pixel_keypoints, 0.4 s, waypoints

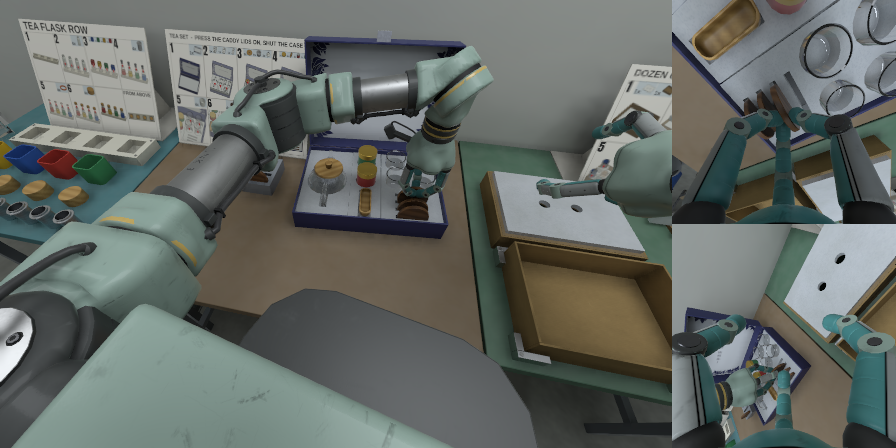R 376 -77 394, 16 -22 96, -16 96 25, 95, tips 0 -56 147, 49 28 147, -48 28 147. L 179 -75 587, 0 56 83, 12 -83 55, 4, tips 0 15 147, 7 -5 145, -6 -5 145. Base. Head 22 52. Camera 515, 0 -61 -79

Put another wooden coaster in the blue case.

R833428499765359498734479501t500500501i500500500m500500500 L593392519577449513578458519t500492497i494505497m506505496 B500500500 E501500
